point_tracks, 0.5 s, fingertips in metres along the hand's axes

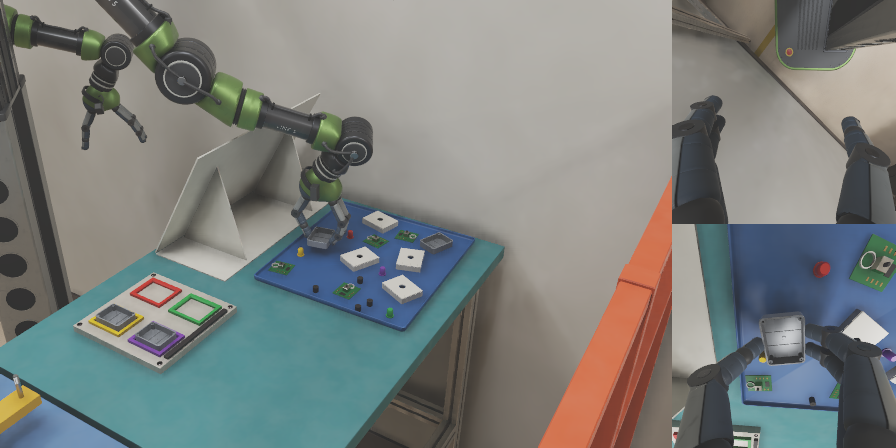R -32 20 1533, -1 86 50, 95 16 -26, 42, tips 0 -29 145, 12 29 147, -12 29 147. L -574 -217 1852, 12 85 51, -99 16 -4, 126, tips 0 75 145, 12 -74 147, -12 -74 147. Base. Camera 1695, 1 -86 -50
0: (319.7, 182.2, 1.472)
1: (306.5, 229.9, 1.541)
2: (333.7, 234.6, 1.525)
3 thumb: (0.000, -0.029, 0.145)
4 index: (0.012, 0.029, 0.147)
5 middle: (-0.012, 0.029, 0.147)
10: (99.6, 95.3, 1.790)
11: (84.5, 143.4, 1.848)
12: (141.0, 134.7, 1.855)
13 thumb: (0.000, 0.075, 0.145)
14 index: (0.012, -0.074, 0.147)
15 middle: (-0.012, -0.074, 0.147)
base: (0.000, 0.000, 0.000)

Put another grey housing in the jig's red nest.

0: (321.7, 206.7, 1.338)
1: (313.3, 256.0, 1.412)
2: (330.3, 265.2, 1.384)
3 thumb: (0.000, -0.022, 0.144)
4 index: (0.012, 0.023, 0.146)
5 middle: (-0.012, 0.023, 0.146)
10: (99.6, 95.3, 1.789)
11: (84.5, 143.5, 1.848)
12: (141.0, 134.7, 1.854)
base: (0.000, 0.000, 0.001)
